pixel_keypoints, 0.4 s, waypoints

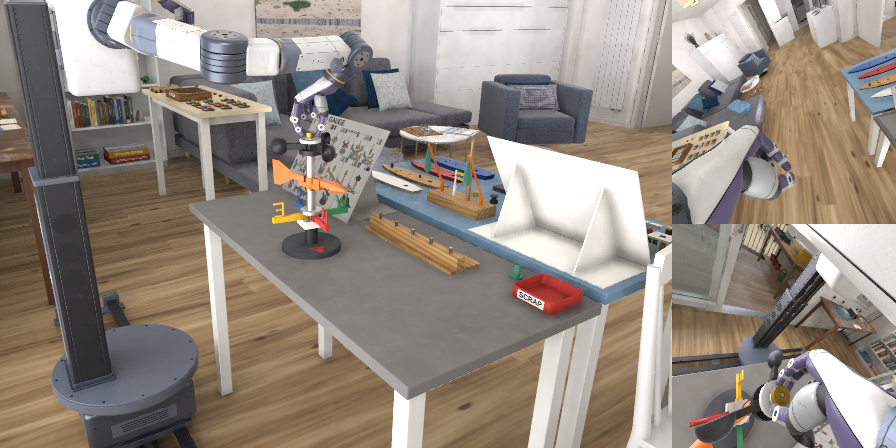R -64 -231 1391, 0 93 36, -98 -8 20, 23, tips 15 27 124, 24 65 125, 6 65 125, -10 40 63, -21 40 57. L -536 -679 2004, 11 96 27, -62 28 -73, 0, tips 15 -38 125, 16 -56 126, 6 -44 74, -10 -40 66, -22 -39 59. Base. Camera 598, 0 -93 -36

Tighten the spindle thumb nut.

R473288501477363497469361504t501513497i499496499m500494498r500500495l500500497 L345165500348218498355218502t499500500i500500500m500500500r500500499l500500500 B500500500
